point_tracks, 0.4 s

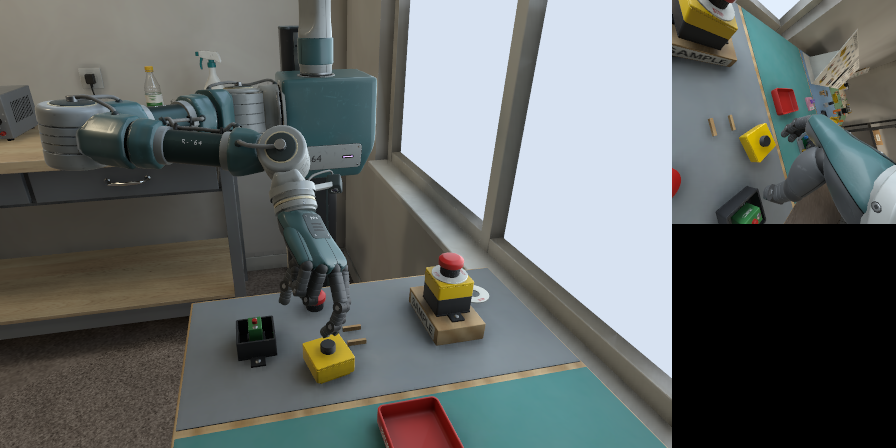R -40 122 612, -26 95 20, 72 32 -62, 78, tips 15 0 124, 24 93 125, 6 93 125, -10 40 66, -22 39 59. Base. Camera 465, 0 -90 -44
0: (328.8, 229.0, 0.589)
1: (284.1, 295.0, 0.643)
2: (331.7, 326.4, 0.582)
3: (0.015, 0.000, 0.124)
4: (0.024, 0.093, 0.125)
5: (0.006, 0.093, 0.125)
6: (-0.010, 0.040, 0.066)
7: (-0.022, 0.039, 0.059)
base: (0.000, 0.000, 0.000)

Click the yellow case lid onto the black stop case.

0: (368.8, 249.5, 0.584)
1: (314.6, 304.3, 0.647)
2: (344.6, 346.3, 0.567)
7: (-0.021, 0.039, 0.059)
